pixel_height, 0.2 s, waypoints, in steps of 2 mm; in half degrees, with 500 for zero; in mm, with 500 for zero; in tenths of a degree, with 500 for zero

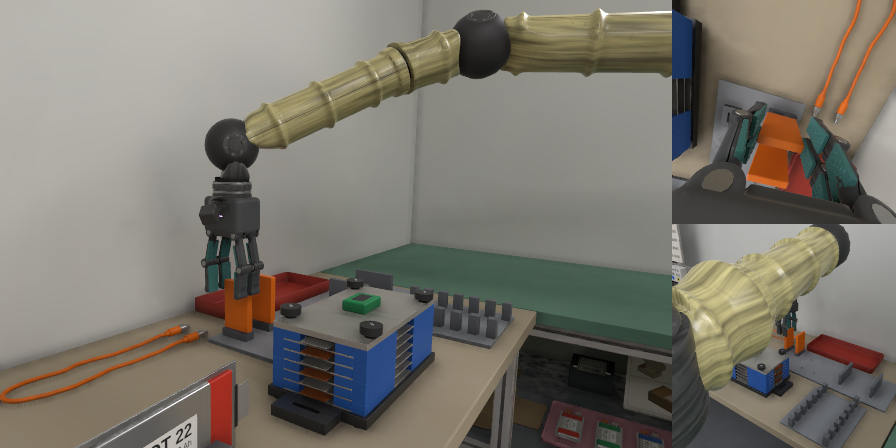R -170 202 751, 0 100 1, -84 -1 54, 55. Base. Camera 1130, 0 13 99, 100 -3 0

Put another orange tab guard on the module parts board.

R231283463499500500523 B500500500
